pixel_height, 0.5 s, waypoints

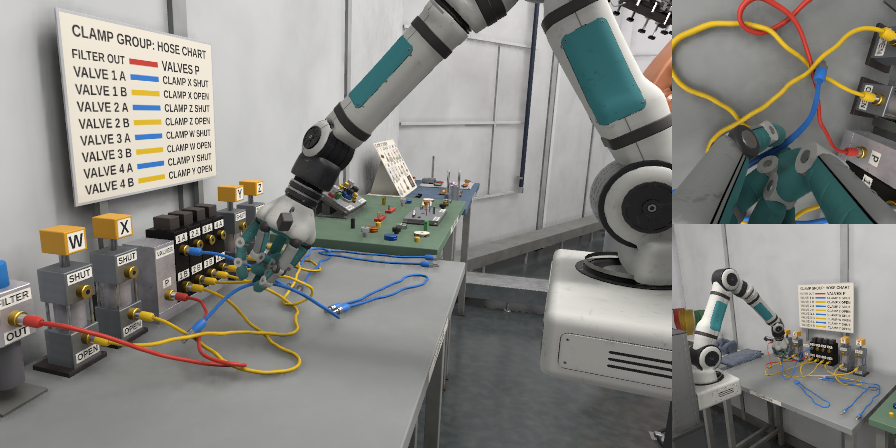R -129 277 813, -47 87 -14, -52 -15 84, 16, tips 0 -12 149, -20 6 93, 16 22 147, -6 7 147, 12 4 124. Base. Camera 393, 0 22 98, 100 -1 0

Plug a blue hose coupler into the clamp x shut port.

R261253162501496498485t500506497i500500501m500500500r503498499l500500500 B500500500
